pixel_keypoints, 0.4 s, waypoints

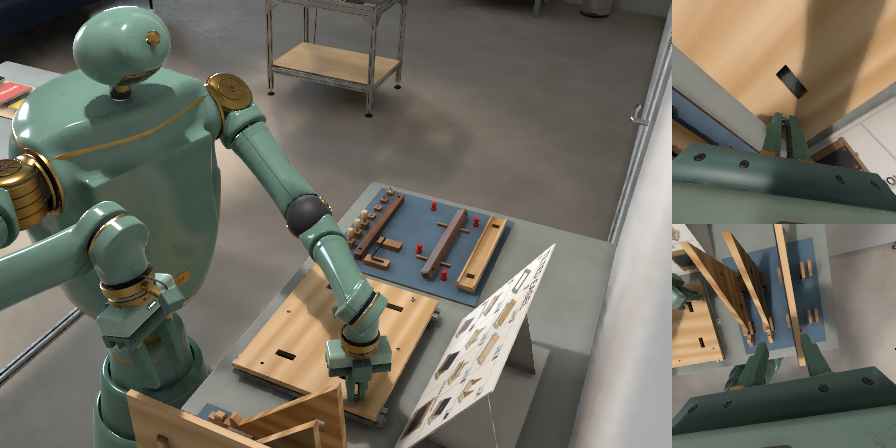R -241 198 980, 21 87 45, -40 49 -77, 45. L 37 313 1295, -3 83 56, 99 -7 15, 9. Base. Camera 1037, 2 -82 -56

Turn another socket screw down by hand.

R299604500 L522681500530750501507753499 B500500500
